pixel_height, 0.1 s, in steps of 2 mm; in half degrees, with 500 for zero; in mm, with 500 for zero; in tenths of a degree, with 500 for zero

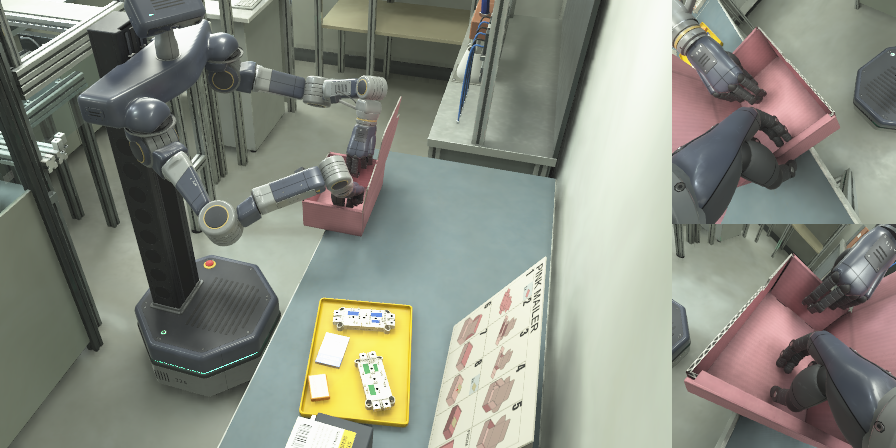R 19 1086 1345, 0 100 -3, 31 3 95, 27, tips 15 26 125, 24 68 125, 6 67 125, -10 40 66, -22 39 59. L 64 1049 1521, 7 97 23, 33 -24 92, 27, tips 15 -29 123, 24 -71 126, 6 -71 125, -10 -40 63, -22 -39 57. Base. Camera 1954, 0 64 77, 100 0 0

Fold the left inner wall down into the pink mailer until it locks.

R341218424496500502510t500500500i502520503m500499500r500500500l500500500 L357164453491499503485t500500500i500506499m500504499r500500500l500500500 B500500500
